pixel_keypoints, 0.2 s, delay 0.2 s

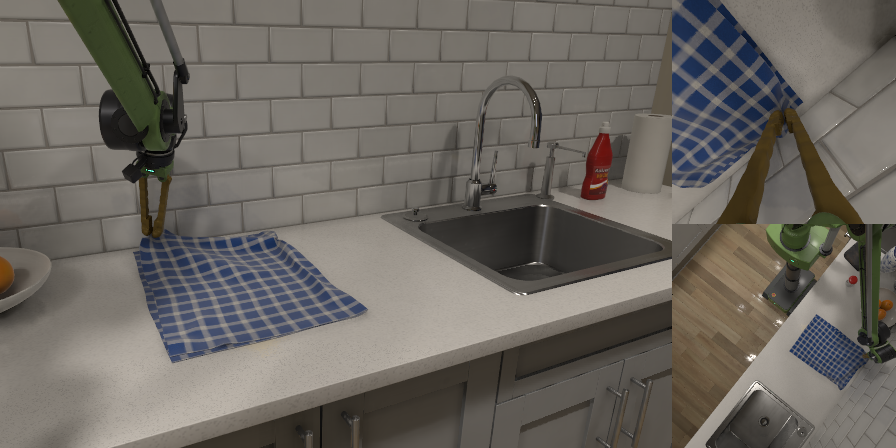R -379 9 1114, -21 83 52, -97 -22 -3, 2. Camera 1352, 1 -94 -33

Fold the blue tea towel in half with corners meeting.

R331442504321513503314509502
